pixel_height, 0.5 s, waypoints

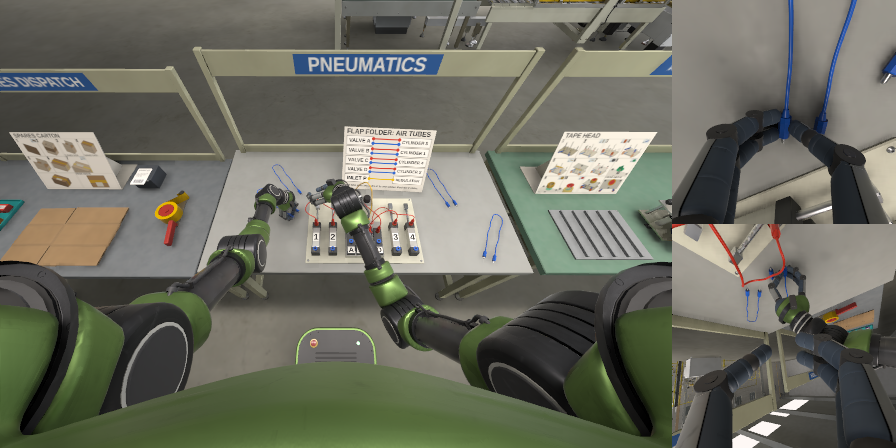R -77 674 522, -66 62 41, -58 -8 -81, 26, tips 0 -22 146, 12 21 146, -12 21 147. L -219 921 582, 0 100 0, 60 0 80, 8, tips 0 13 144, 12 -12 146, -12 -12 146. Base. Head 0 60. Camera 937, 0 87 50, 100 0 0

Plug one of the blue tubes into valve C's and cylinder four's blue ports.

R313192259501500500501t500500500i500501500m500500500 L288207080515499494492t500485494i500512496m500512496 B500500500
